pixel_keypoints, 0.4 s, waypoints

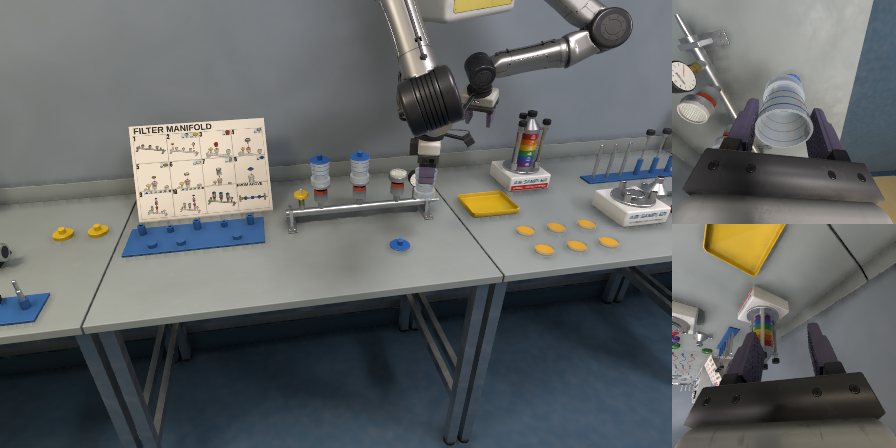R 436 -320 1365, 24 59 77, -84 -28 47, 53. L 240 -133 1192, 2 85 53, -18 52 -84, 57. Base. Camera 732, -1 -85 -52

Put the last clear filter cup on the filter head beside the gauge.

R642294500 L568327588564393589566381578
